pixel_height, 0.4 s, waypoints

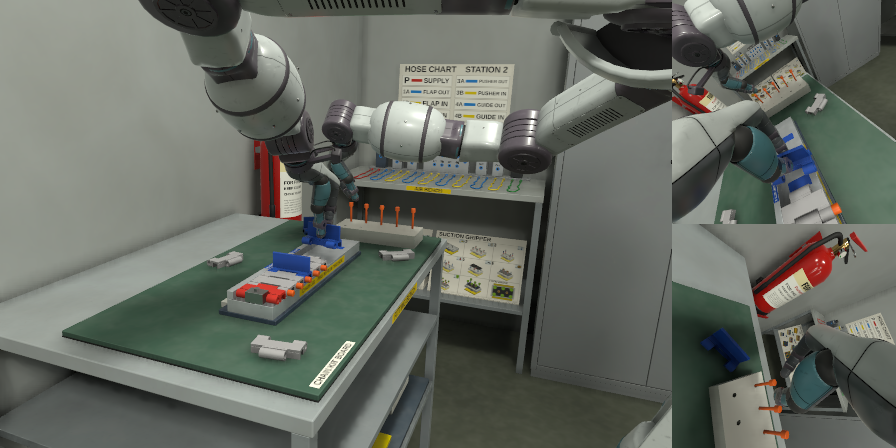R 49 294 1467, 40 90 14, -31 0 95, 9, tips 21 37 153, 23 79 155, 8 54 93. L -23 306 1130, 2 100 4, -37 4 -93, 0, tips 22 -46 153, 25 -67 155, 9 -56 79. Base. Camera 424, 0 25 97, 100 -2 0

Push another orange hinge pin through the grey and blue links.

R347194130499498499499t500500500i500500500m500500500 L320229119500498500500t502491498i501510497m500500500 B511491493
